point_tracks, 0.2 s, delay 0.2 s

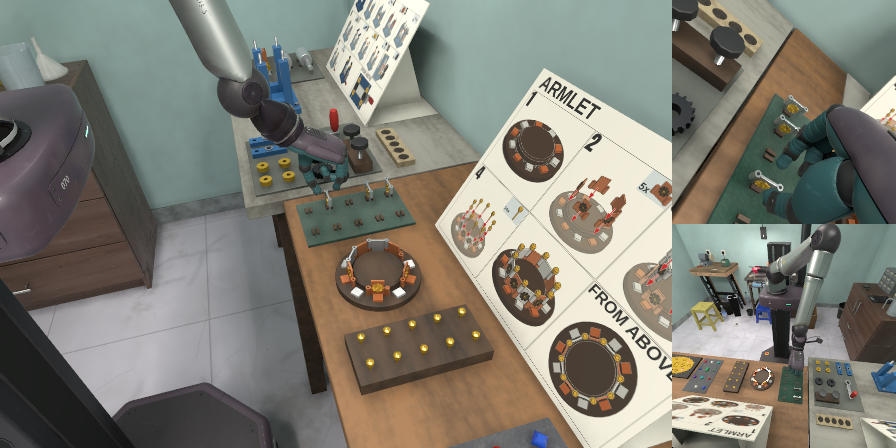R -17 -70 823, 7 77 64, 97 -21 15, 10, tips 15 29 125, 15 65 125, 6 44 74, -10 40 66, -21 39 59. Base. Camera 525, -7 -76 -64
0: (319.9, 125.8, 0.746)
1: (317.7, 186.5, 0.820)
2: (333.7, 183.2, 0.825)
3: (0.015, 0.029, 0.125)
4: (0.015, 0.065, 0.125)
5: (0.006, 0.044, 0.074)
6: (-0.010, 0.040, 0.066)
7: (-0.021, 0.039, 0.059)
base: (0.000, 0.000, 0.000)

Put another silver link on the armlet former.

0: (320.5, 131.0, 0.752)
1: (318.2, 190.7, 0.827)
2: (334.1, 187.5, 0.831)
5: (0.006, 0.043, 0.073)
